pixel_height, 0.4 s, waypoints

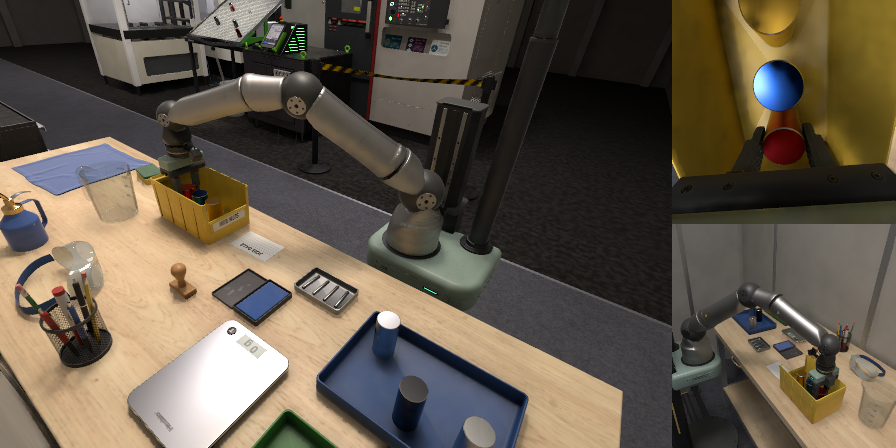R -404 509 910, 0 100 0, -60 0 -80, 43. Camera 578, 3 55 84, 100 -5 0

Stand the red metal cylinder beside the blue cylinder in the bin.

R188192069500500500518
